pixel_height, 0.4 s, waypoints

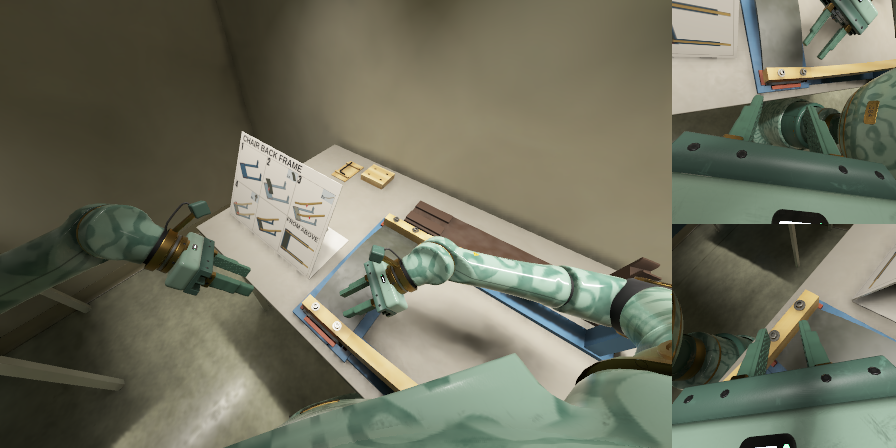R 27 493 198, -77 62 -15, -14 6 99, 38. L -180 402 208, 68 73 2, 41 -36 -84, 51. Base. Head -14 49. Camera 611, 0 75 66, 100 0 0

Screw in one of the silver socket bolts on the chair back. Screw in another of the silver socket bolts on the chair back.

R368252140483514472491 L297288145476480546473 B500500500 E500500
